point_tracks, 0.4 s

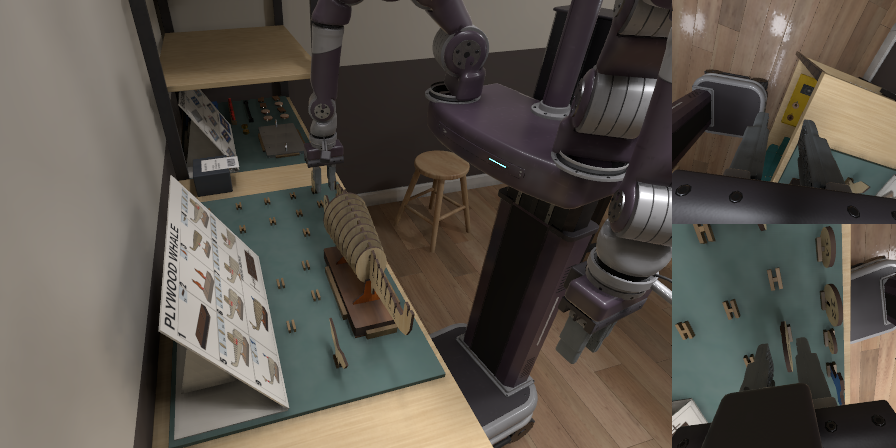R -31 -105 1140, 1 80 59, 96 -17 21, 26. L 335 166 576, 0 80 60, -90 26 -35, 32. Base. Camera 708, -1 -80 -59
0: (322.4, 144.1, 1.069)
1: (315.4, 185.7, 1.135)
2: (331.7, 183.2, 1.145)
10: (612.5, 280.9, 0.504)
11: (564.8, 350.6, 0.567)
12: (590.9, 337.0, 0.585)
base: (0.000, 0.000, 0.000)

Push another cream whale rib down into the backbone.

0: (322.6, 154.8, 1.086)
1: (316.5, 195.0, 1.153)
2: (331.0, 192.8, 1.162)
10: (611.7, 281.2, 0.504)
11: (564.2, 350.8, 0.567)
12: (590.3, 337.2, 0.585)
